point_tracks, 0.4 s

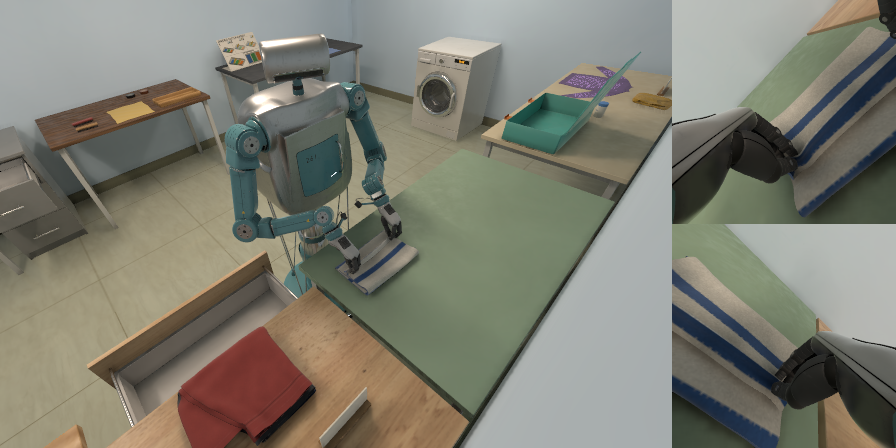R 60 160 1179, 13 78 61, 62 42 -66, 1, tips 15 41 122, 19 58 125, 3 56 124. L 224 47 1289, 12 78 61, -64 -41 65, 0, tips 16 -40 123, 24 -53 126, 5 -51 125. Base. Camera 1745, -7 -74 -67
0: (347.9, 242.2, 1.105)
1: (349.3, 264.9, 1.186)
2: (353.0, 267.8, 1.172)
3: (0.015, 0.041, 0.122)
4: (0.019, 0.058, 0.125)
5: (0.003, 0.056, 0.124)
10: (389.8, 210.8, 1.216)
11: (388.4, 233.6, 1.296)
12: (392.2, 235.7, 1.283)
13: (0.016, -0.040, 0.123)
14: (0.024, -0.053, 0.126)
15: (0.005, -0.051, 0.125)
base: (0.000, 0.000, 0.000)

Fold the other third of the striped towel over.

0: (346.3, 240.5, 1.107)
1: (345.5, 261.5, 1.197)
2: (353.9, 268.0, 1.165)
3: (0.015, 0.024, 0.125)
4: (0.021, 0.068, 0.125)
5: (0.004, 0.067, 0.126)
10: (388.3, 209.2, 1.218)
11: (384.5, 230.6, 1.307)
12: (393.4, 235.6, 1.276)
13: (0.015, -0.024, 0.125)
14: (0.021, -0.069, 0.125)
15: (0.004, -0.068, 0.126)
